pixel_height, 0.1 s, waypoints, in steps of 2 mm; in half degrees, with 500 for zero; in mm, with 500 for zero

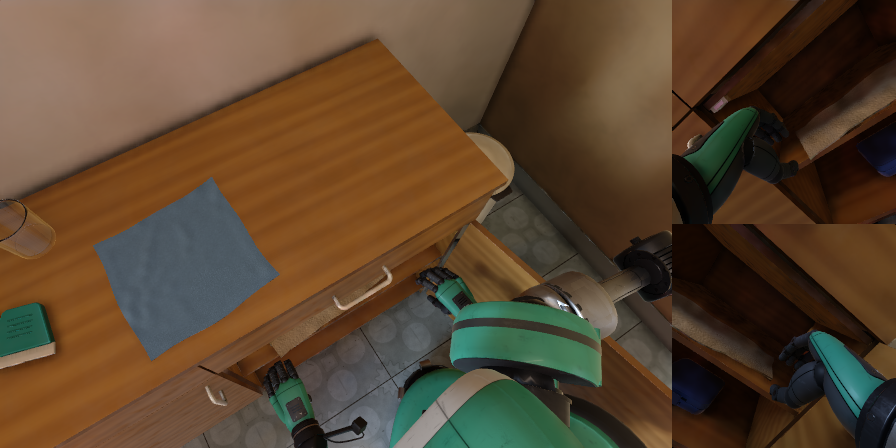R 219 1036 316, -37 81 46, -50 -59 64, 41, tips 15 19 124, 21 75 125, 4 75 125, -13 75 122, -27 77 110. L -115 1041 111, -27 83 49, 39 56 -73, 40, tips 15 -19 125, 21 -74 125, 4 -74 125, -13 -75 122, -28 -77 109. Camera 1518, -1 90 44, 100 1 0

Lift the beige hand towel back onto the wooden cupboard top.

R416277239500501500496t500503499i500499500m500499500r499499501l500498500 L283361236500500500495t500497500i500500500m500501500r500501500l500501500
